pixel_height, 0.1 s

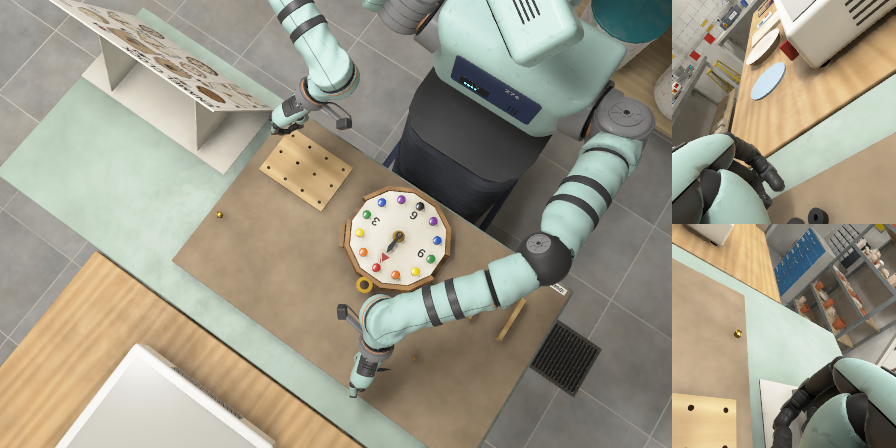R -81 1146 482, 0 100 0, -97 0 -25, 0, tips 12 34 90, 16 41 91, 5 38 53. L 62 1244 6, 0 100 0, 26 0 97, 16, tips 14 -19 90, 14 -59 92, 5 -36 62. Base. Camera 1289, 1 97 24, 100 -1 0

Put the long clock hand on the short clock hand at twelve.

R288131144500500500501t503505497i501495497m500500500 L358371027500500500501t500500500i500500500m500500500 B500500500
